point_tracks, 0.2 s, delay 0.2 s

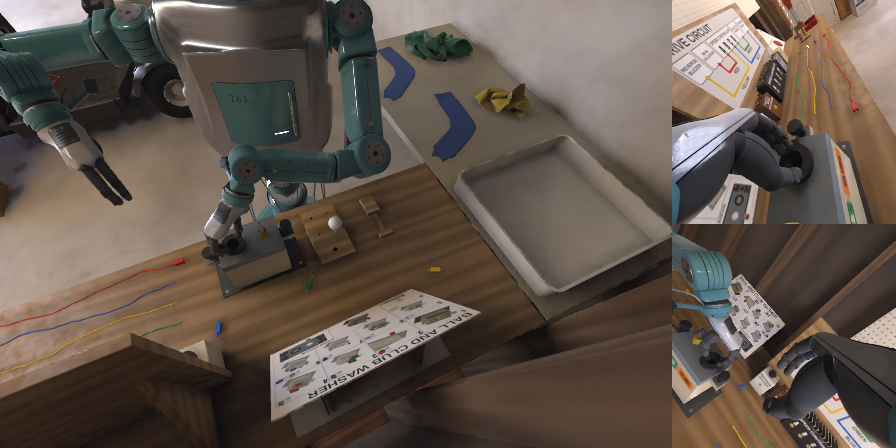R -426 -68 610, 13 64 76, 61 55 -57, 46, tips 15 16 124, 24 77 125, 7 78 126. L -259 41 771, 0 51 86, 59 -69 42, 29, tips 15 -25 124, 24 -69 125, 6 -69 125. Base. Camera 863, 0 -51 -86
0: (69.5, 135.4, 0.520)
1: (113.3, 179.9, 0.629)
2: (120.3, 196.5, 0.591)
3: (0.015, 0.016, 0.124)
4: (0.024, 0.077, 0.125)
5: (0.007, 0.078, 0.126)
10: (213.7, 213.5, 0.668)
11: (237.0, 232.8, 0.781)
12: (222.3, 247.0, 0.761)
13: (0.015, -0.025, 0.124)
14: (0.024, -0.069, 0.125)
15: (0.006, -0.069, 0.125)
base: (0.000, 0.000, 0.000)

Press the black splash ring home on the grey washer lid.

0: (69.5, 135.4, 0.520)
1: (113.3, 179.8, 0.630)
2: (120.3, 196.6, 0.591)
4: (0.024, 0.078, 0.125)
5: (0.007, 0.078, 0.125)
10: (215.3, 215.8, 0.675)
11: (238.2, 234.5, 0.789)
12: (223.4, 248.9, 0.768)
13: (0.015, -0.024, 0.124)
14: (0.024, -0.068, 0.125)
